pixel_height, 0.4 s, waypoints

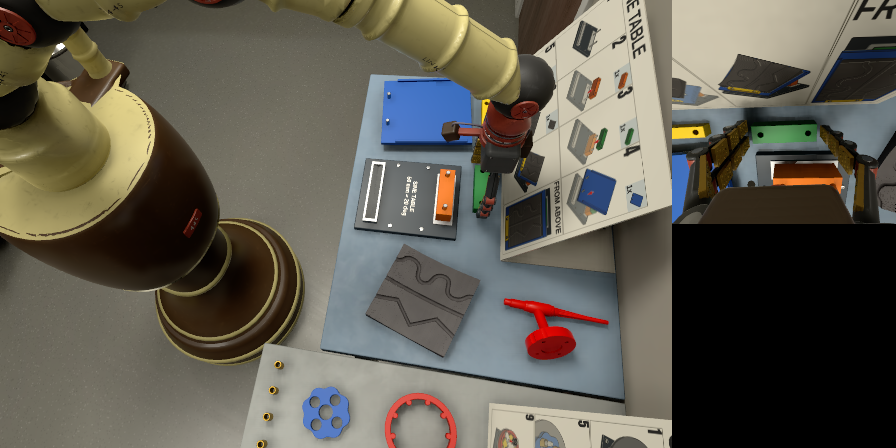R 185 769 410, -1 100 0, -15 0 -99, 108. Camera 793, -12 91 41, 99 13 0

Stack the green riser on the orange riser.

R481186018500500499500
